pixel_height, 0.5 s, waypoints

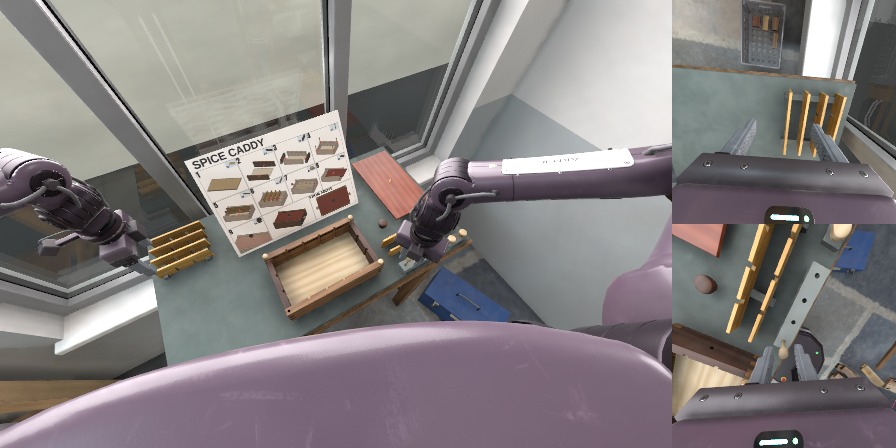R 199 613 272, 0 100 0, 86 0 -51, 30. L -462 561 252, 0 100 0, -48 0 88, 78. Base. Camera 710, 0 85 53, 100 0 0

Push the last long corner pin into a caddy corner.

R409257098500499500470 L147256150 B500500500
